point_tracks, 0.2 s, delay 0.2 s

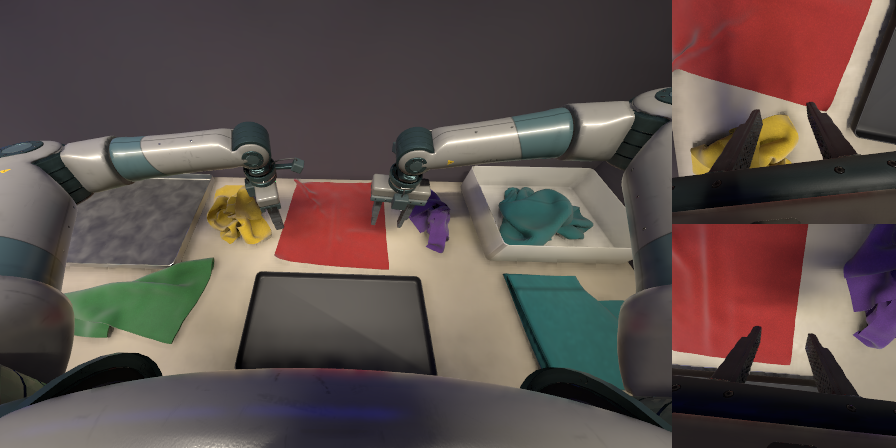R 145 -9 686, -3 51 86, 99 10 -3, 63. L -171 -26 700, -2 50 87, 27 84 -47, 63. Base. Camera 678, 0 -56 -83
0: (396.1, 194.4, 0.582)
1: (371.2, 218.5, 0.687)
2: (400.3, 221.5, 0.684)
10: (266.8, 188.4, 0.596)
11: (278.6, 226.1, 0.680)
12: (274.1, 202.7, 0.720)
base: (0.000, 0.000, 0.000)

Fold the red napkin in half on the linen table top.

0: (396.5, 208.0, 0.575)
1: (372.4, 236.2, 0.670)
2: (400.1, 230.3, 0.682)
10: (265.7, 199.4, 0.592)
11: (280.3, 236.1, 0.675)
12: (270.6, 214.0, 0.714)
